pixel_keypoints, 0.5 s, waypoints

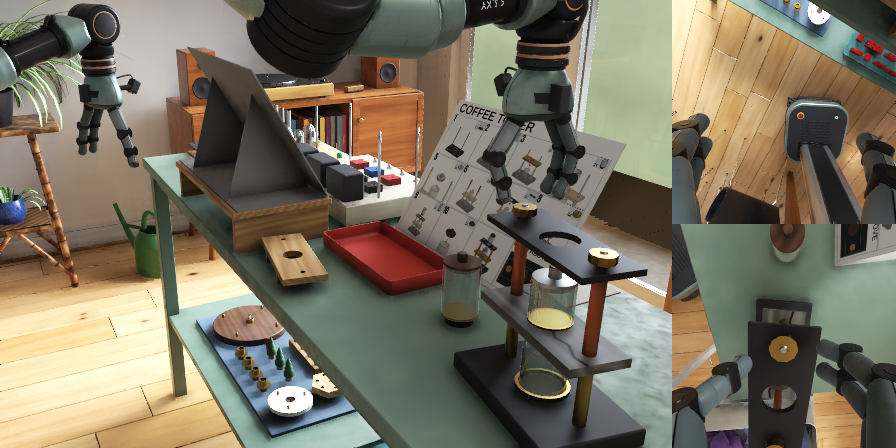R 239 -45 846, 1 94 35, 91 -15 38, 57, tips 0 -38 145, 12 37 147, -12 37 147. L -428 -134 1292, 0 93 36, 77 22 -59, 126, tips 0 75 145, 12 -74 147, -12 -74 147. Base. Camera 525, 0 -93 -36

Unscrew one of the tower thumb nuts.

R700303504658440544723457462t500500500i500500500m500500499
